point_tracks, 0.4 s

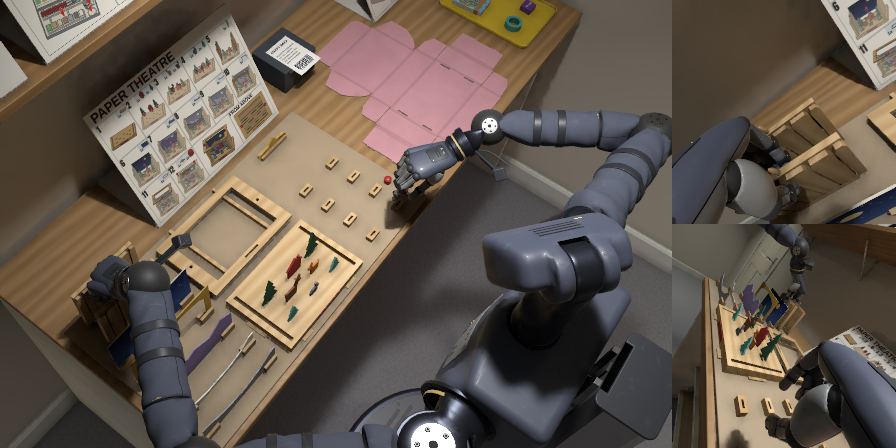R 146 -60 1507, -44 60 67, -80 7 -59, 17, tips 14 24 124, 15 69 126, 6 43 74, -10 40 66, -21 39 60. L -396 126 1346, -8 50 86, 81 54 -24, 9, tips 15 -33 124, 21 -56 126, 4 -57 125, -12 -57 122, -28 -56 109. Base. Camera 2194, 7 -52 -85
0: (434.7, 157.1, 1.428)
1: (410.8, 194.3, 1.518)
2: (397.7, 195.1, 1.496)
3: (0.014, 0.024, 0.124)
4: (0.015, 0.069, 0.126)
5: (0.006, 0.043, 0.074)
6: (-0.010, 0.040, 0.066)
7: (-0.021, 0.039, 0.060)
10: (113.3, 260.6, 1.243)
11: (130.7, 293.9, 1.343)
12: (119.4, 285.2, 1.350)
13: (0.015, -0.033, 0.124)
14: (0.021, -0.056, 0.126)
15: (0.004, -0.057, 0.125)
16: (-0.012, -0.057, 0.122)
17: (-0.028, -0.056, 0.109)
base: (0.000, 0.000, 0.000)

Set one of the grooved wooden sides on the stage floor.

0: (434.7, 157.1, 1.427)
1: (410.8, 194.3, 1.519)
2: (397.6, 195.1, 1.496)
3: (0.015, 0.024, 0.124)
4: (0.015, 0.070, 0.126)
6: (-0.010, 0.040, 0.065)
10: (109.7, 257.0, 1.235)
11: (126.7, 289.9, 1.335)
12: (118.9, 283.9, 1.340)
13: (0.017, -0.053, 0.116)
14: (0.020, -0.046, 0.122)
15: (0.004, -0.054, 0.123)
16: (-0.012, -0.053, 0.120)
17: (-0.028, -0.054, 0.109)
